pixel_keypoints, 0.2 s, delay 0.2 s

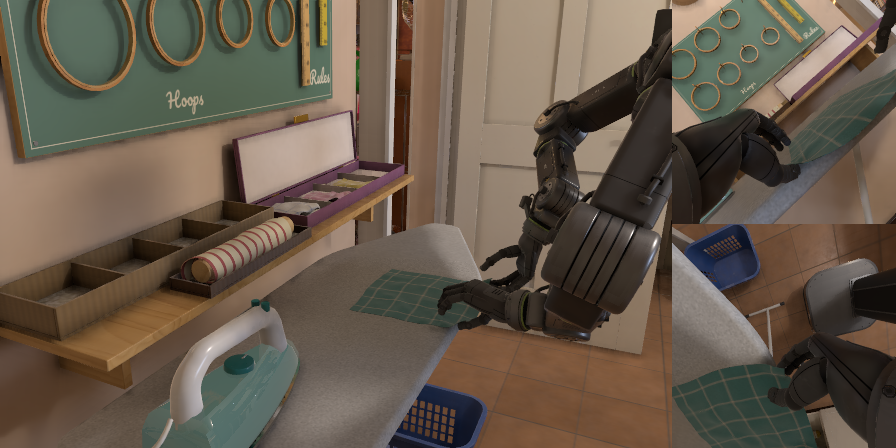R 309 103 1174, -91 39 11, 40 87 29, 26, tips 13 21 104, 17 58 105, 3 61 105, -11 58 103, -23 59 92. L 210 160 1015, -51 58 63, 57 78 -25, 27, tips 13 -21 104, 18 -60 105, 3 -61 106, -10 -58 103, -23 -60 92. Base. Camera 1366, 0 -95 -30

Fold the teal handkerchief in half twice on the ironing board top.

R701530500644563502653586500t500500501i500500500m500498499r500501500l500500500 L667582499627649500612620498t500499500i500502500m500501500r500500500l500500500
